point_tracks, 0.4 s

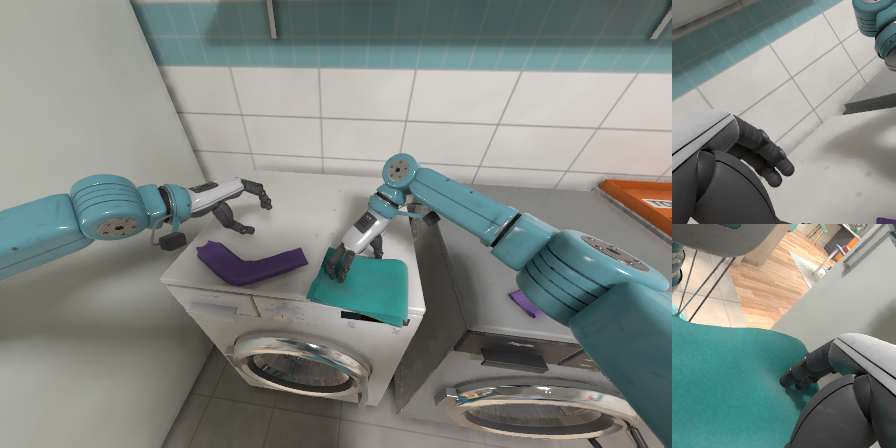R 50 98 508, 0 77 64, -85 33 -40, 96, tips 15 -12 123, 21 96 127, 4 107 125. L -168 -16 478, 39 47 79, -45 85 -28, 46, tips 15 -16 124, 21 -77 125, 4 -78 125. Base. Head 9 40. Camera 429, 0 -76 -65
0: (361.4, 226.0, 0.430)
1: (377.2, 256.0, 0.531)
2: (335.4, 277.0, 0.484)
3: (0.015, -0.012, 0.123)
4: (0.021, 0.096, 0.127)
5: (0.004, 0.107, 0.125)
10: (209.4, 181.0, 0.383)
11: (247.8, 229.0, 0.469)
12: (264.8, 202.9, 0.487)
13: (0.015, -0.016, 0.124)
14: (0.021, -0.077, 0.125)
15: (0.004, -0.078, 0.125)
base: (0.000, 0.000, 0.000)
head: (0.149, 0.701)

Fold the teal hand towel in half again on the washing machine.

0: (359.3, 230.9, 0.422)
1: (374.5, 258.9, 0.526)
2: (334.9, 284.1, 0.473)
4: (0.021, 0.094, 0.127)
5: (0.004, 0.109, 0.125)
10: (209.5, 181.1, 0.383)
11: (247.8, 228.9, 0.469)
12: (264.8, 202.9, 0.487)
15: (0.004, -0.077, 0.125)
head: (0.148, 0.701)
